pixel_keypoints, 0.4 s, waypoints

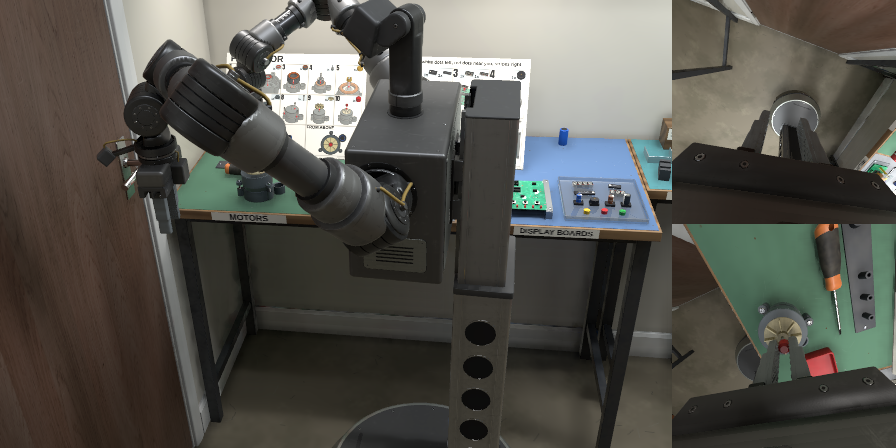R -211 -180 1961, 5 86 51, 30 -50 81, 15. L -293 -8 1325, 5 86 52, 9 -52 85, 39. Base. Camera 962, -4 -86 -51

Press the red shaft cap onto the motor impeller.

R413338503416405504420398501 L322400500338479500329505500 B500500500
